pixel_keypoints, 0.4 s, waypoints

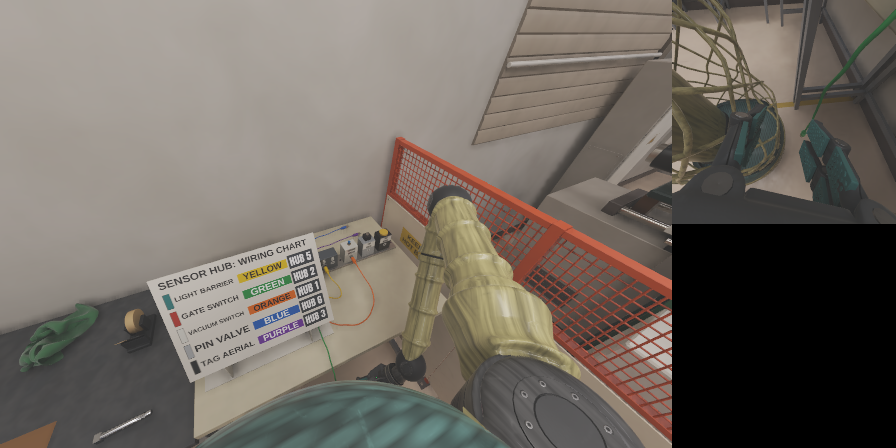R 75 578 737, -64 71 31, -10 -48 87, 55. Base. Camera 1677, 0 -76 -65

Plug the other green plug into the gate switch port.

R551748576525791550522750562 B500500500
